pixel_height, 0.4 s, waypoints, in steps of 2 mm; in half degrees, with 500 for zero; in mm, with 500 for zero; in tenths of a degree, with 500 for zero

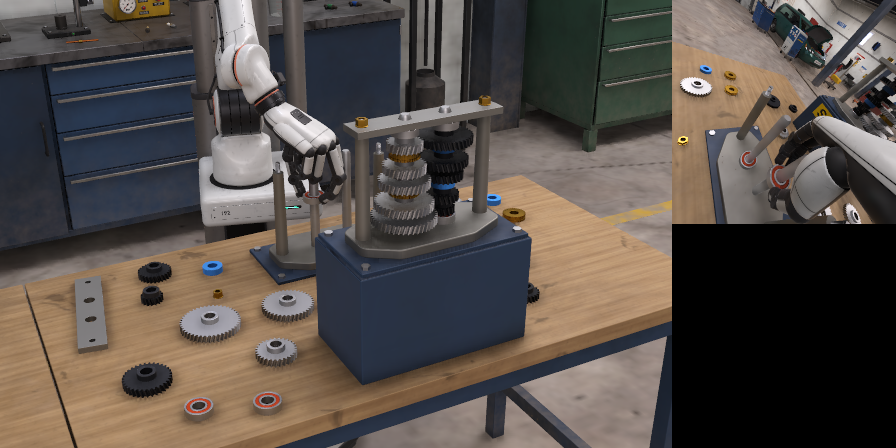R -63 723 1704, 0 100 0, 91 0 -41, 37, tips 21 36 176, 34 94 178, 8 95 178, -14 61 80, -31 60 72. Base. Camera 1676, -1 43 91, 100 2 0

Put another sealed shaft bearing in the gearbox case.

R313194471500500500485t501524493i498488497m500489496r500500500l501500501 B500500500
